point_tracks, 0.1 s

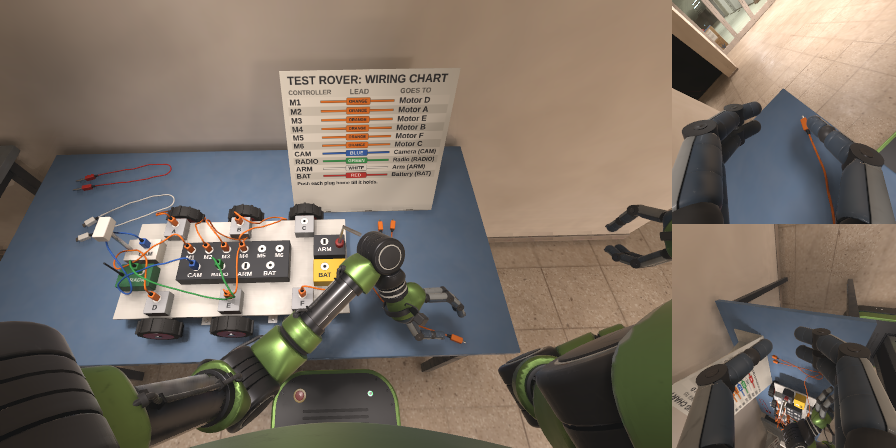R 547 28 631, -20 10 98, 7 99 -8, 24, tips 0 -22 145, 12 20 147, -12 20 146. L 244 214 710, 86 44 26, -49 85 19, 50, tips 0 34 146, 12 -33 147, -12 -33 147. Base. Head -1 60. Camera 1647, 0 -50 -87
0: (695.0, 233.1, 0.514)
1: (614.5, 225.9, 0.633)
2: (617.7, 248.7, 0.629)
3: (0.000, -0.022, 0.145)
4: (0.012, 0.020, 0.147)
5: (-0.012, 0.020, 0.146)
10: (402.4, 299.9, 0.678)
11: (437.7, 333.1, 0.716)
12: (455.5, 307.8, 0.703)
13: (0.000, 0.034, 0.146)
14: (0.012, -0.033, 0.147)
15: (-0.012, -0.033, 0.147)
base: (0.000, 0.000, 0.000)
head: (-0.026, 1.047)

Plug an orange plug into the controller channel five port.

0: (694.9, 233.2, 0.514)
1: (614.4, 225.9, 0.633)
2: (617.7, 248.6, 0.629)
3: (0.000, -0.021, 0.145)
10: (422.7, 305.9, 0.701)
11: (450.9, 342.2, 0.740)
12: (467.1, 316.1, 0.743)
